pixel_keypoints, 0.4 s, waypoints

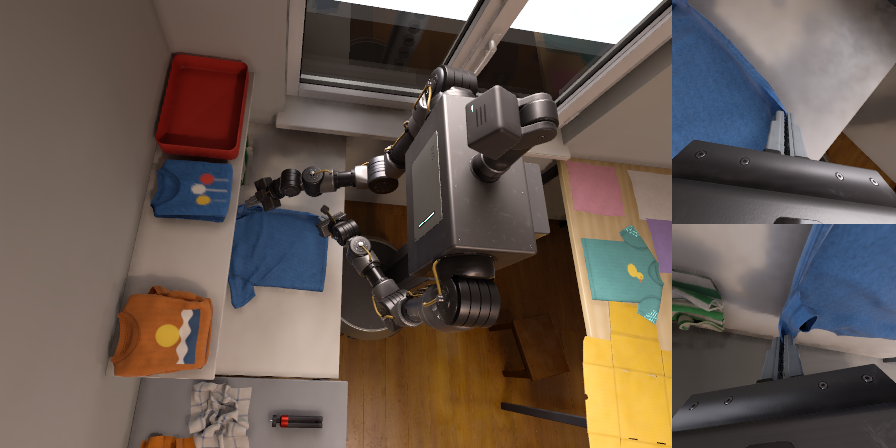R -319 -77 1420, -79 30 52, 35 94 -1, 4. L -52 -19 1475, -42 -23 87, 85 -45 29, 3. Base. Camera 1434, 14 -33 -93

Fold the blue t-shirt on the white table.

R434467488411486485412490486 L499512493489496494481503492 B500500500
